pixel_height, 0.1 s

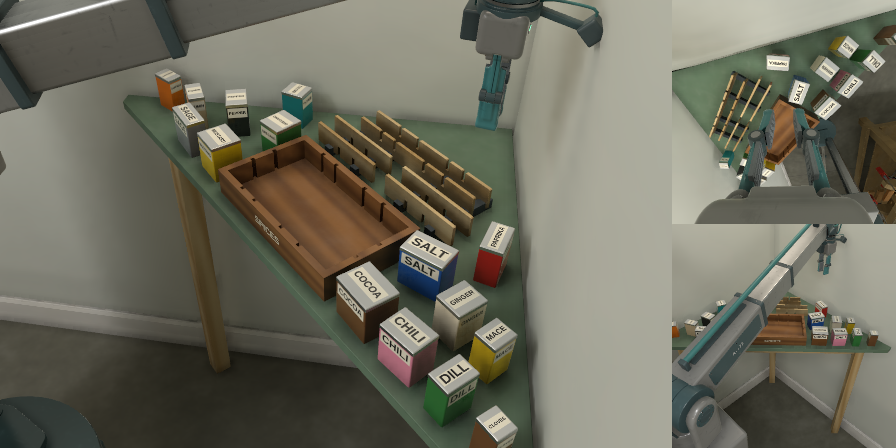R 190 430 696, 0 100 0, -35 0 -94, 24. Camera 711, 0 66 75, 100 0 0

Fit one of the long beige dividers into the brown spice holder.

R468109250500517500500
